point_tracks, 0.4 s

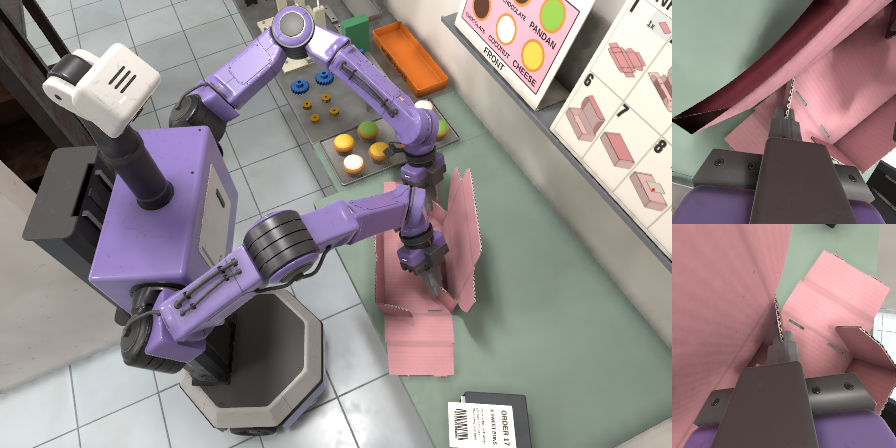R 215 138 1042, 36 83 42, -78 52 -36, 2. L 223 -49 1155, 24 76 60, -76 53 -37, 2. Base. Camera 1018, -8 -52 -85
0: (418.6, 241.3, 0.992)
1: (438.0, 283.8, 1.047)
2: (430.7, 289.6, 1.038)
10: (421.1, 160.3, 1.083)
11: (424.8, 204.9, 1.151)
12: (431.2, 200.1, 1.159)
base: (0.000, 0.000, 0.000)

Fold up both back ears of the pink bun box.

0: (415.4, 243.9, 0.996)
1: (436.0, 286.3, 1.048)
2: (429.8, 291.8, 1.040)
10: (405.0, 177.6, 1.068)
11: (422.3, 214.8, 1.140)
12: (424.3, 208.2, 1.150)
